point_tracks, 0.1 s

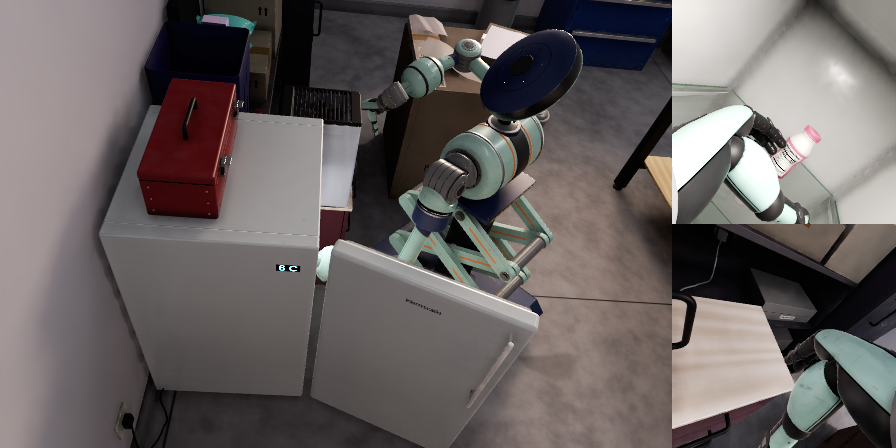R 107 -366 1960, -10 66 75, -70 -58 42, 96, tips 15 -12 123, 21 106 124, 4 106 125, -13 107 122. L -302 37 1613, -64 -48 60, 77 -42 49, 74, tips 15 -2 124, 21 -91 125, 4 -91 125, -12 -92 122. Camera 1852, 10 -66 -75
0: (368.3, 98.2, 1.870)
1: (375.0, 132.9, 1.936)
2: (352.5, 117.4, 1.984)
3: (0.015, -0.012, 0.123)
4: (0.021, 0.106, 0.124)
5: (0.004, 0.106, 0.125)
6: (-0.013, 0.107, 0.122)
10: (258.5, 255.1, 1.541)
11: (249.7, 228.5, 1.636)
12: (223.4, 241.6, 1.589)
13: (0.015, -0.002, 0.124)
14: (0.021, -0.091, 0.125)
15: (0.004, -0.091, 0.125)
16: (-0.012, -0.092, 0.122)

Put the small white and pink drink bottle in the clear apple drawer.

0: (368.3, 98.2, 1.871)
1: (375.0, 132.9, 1.936)
2: (352.5, 117.4, 1.984)
10: (249.6, 260.5, 1.531)
11: (237.4, 233.2, 1.619)
12: (212.2, 248.9, 1.570)
